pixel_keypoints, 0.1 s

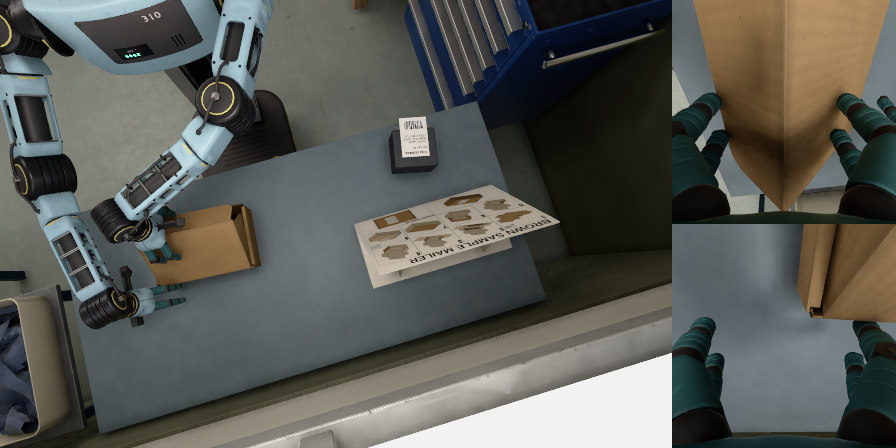R -478 203 1013, 0 13 99, 96 -28 3, 112, tips 18 -65 131, 19 65 130, -19 66 131, -19 -66 131. L -420 35 956, 2 19 98, 21 96 -19, 95, tips 18 52 131, 19 -59 129, -19 -60 129, -19 53 131. Base. Camera 1110, 0 -13 -99

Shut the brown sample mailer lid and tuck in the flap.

R295618501297622501342602501t500500500i500501500m500500500r500500500 L309507504335551504330490503i500505502m500505502 B500500500
